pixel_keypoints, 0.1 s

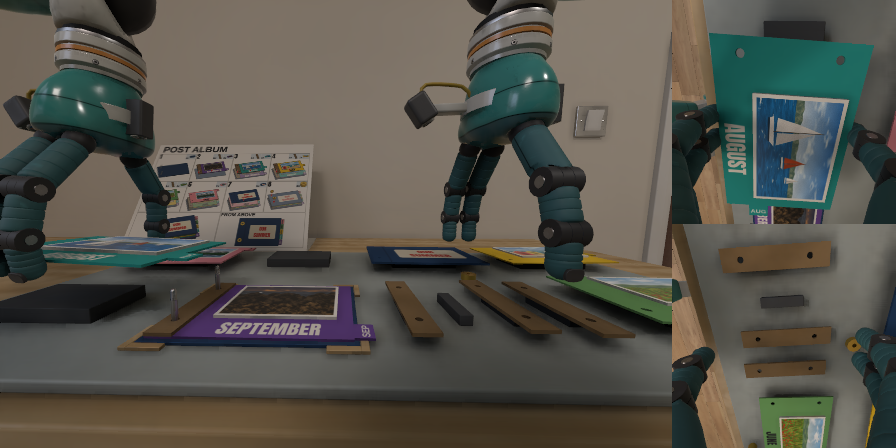R 147 13 222, 0 99 10, 3 -10 99, 123, tips 0 -71 146, 12 69 147, -12 69 146. L -219 20 226, -6 100 6, 6 -5 100, 105, tips 0 62 146, 12 -60 147, -12 -60 147. Base. Head 1 6. Camera 117, 0 -99 -10

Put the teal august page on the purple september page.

R665318501t500500500i500500500m500501500 L313328440352523428244552467t500491501i500507501m500506501 B500500500 E501500
